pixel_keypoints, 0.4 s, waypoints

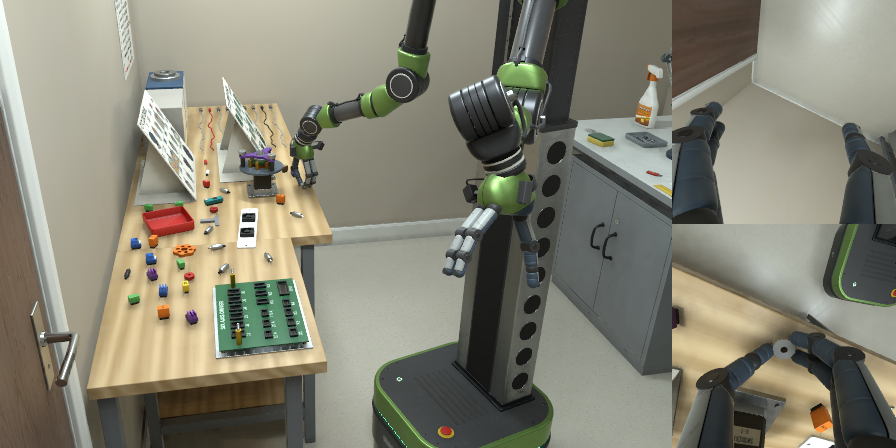R -106 -137 2199, 4 92 39, 65 27 -71, 17, tips 0 -19 145, 12 15 146, -12 15 146. L 230 70 950, -16 99 -3, 87 15 47, 126, tips 0 75 145, 12 -74 147, -12 -74 147. Base. Camera 1654, 1 -90 -43

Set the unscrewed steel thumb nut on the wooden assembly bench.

R465387501465437498470439503t500507497i500493497m500496499 L670448500 B500500500
